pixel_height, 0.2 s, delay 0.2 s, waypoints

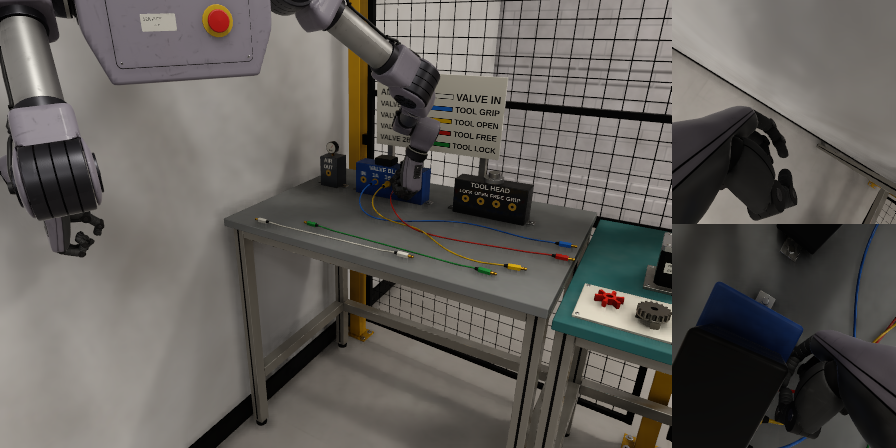R 168 514 1459, -65 58 49, 34 80 -50, 0, tips 14 39 108, 21 53 110, 5 45 62, -12 43 56, -28 41 51. L -516 439 969, 58 56 59, 59 -79 16, 5, tips 16 -32 108, 22 -61 109, 5 -44 74, -11 -40 66, -27 -37 60. Base. Camera 559, -1 39 92, 100 2 0

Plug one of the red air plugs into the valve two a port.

R391191045500501500500t503510495i499488492m500500500r500499500l500500500 L098238120500500500501t500500500i500500501m500500500r500500500l500500500 B501500500
